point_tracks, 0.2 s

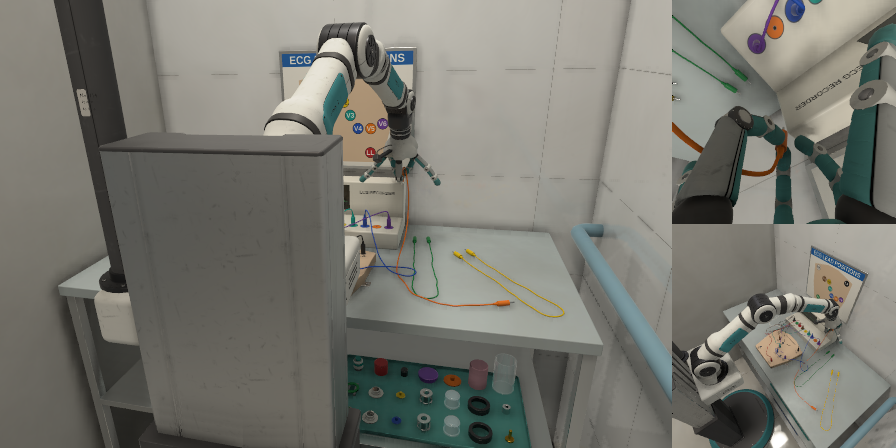R 200 -142 1434, 10 76 64, 21 -65 73, 15, tips 0 -12 131, 114 -37 128, 12 18 142, -9 11 131, -110 -36 130. Base. Camera 570, -3 -94 -35
0: (399.6, 142.8, 1.357)
1: (399.5, 180.1, 1.421)
2: (400.8, 173.5, 1.447)
3: (0.000, -0.012, 0.131)
4: (0.114, -0.037, 0.128)
5: (0.012, 0.018, 0.142)
6: (-0.009, 0.011, 0.131)
7: (-0.110, -0.036, 0.130)
base: (0.000, 0.000, 0.000)

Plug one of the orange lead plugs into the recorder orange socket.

0: (392.3, 144.8, 1.314)
1: (393.0, 182.9, 1.378)
2: (393.8, 179.2, 1.394)
3: (0.000, -0.005, 0.125)
4: (0.116, -0.037, 0.126)
5: (0.012, 0.017, 0.142)
6: (-0.003, 0.000, 0.122)
7: (-0.112, -0.036, 0.129)
